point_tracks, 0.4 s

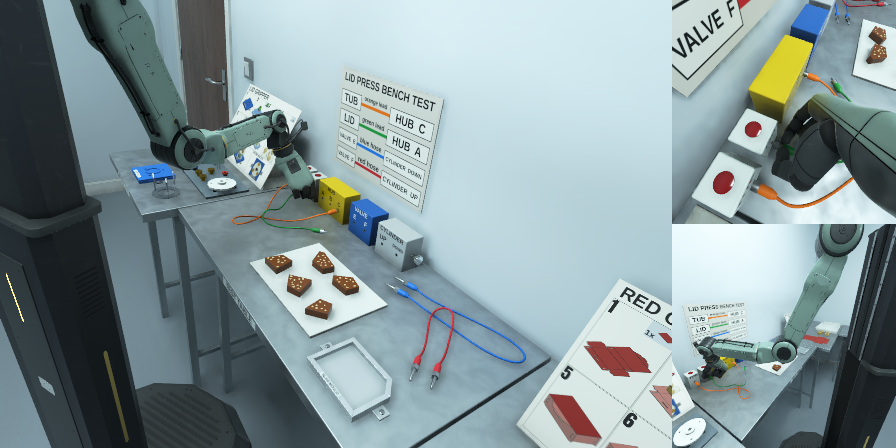R -102 -104 1420, 3 49 87, 51 74 -44, 1, tips 23 41 129, 25 67 131, 8 54 76, -14 52 67. Base. Camera 641, 8 -87 -49
0: (300.4, 169.9, 1.316)
1: (302.6, 189.5, 1.425)
2: (305.6, 193.9, 1.416)
3: (0.023, 0.041, 0.129)
4: (0.025, 0.067, 0.131)
5: (0.008, 0.054, 0.076)
6: (-0.014, 0.052, 0.067)
base: (0.000, 0.000, 0.000)

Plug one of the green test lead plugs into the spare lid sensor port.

0: (300.8, 169.7, 1.317)
1: (303.1, 189.3, 1.425)
2: (306.0, 193.6, 1.417)
3: (0.024, 0.047, 0.126)
4: (0.026, 0.061, 0.127)
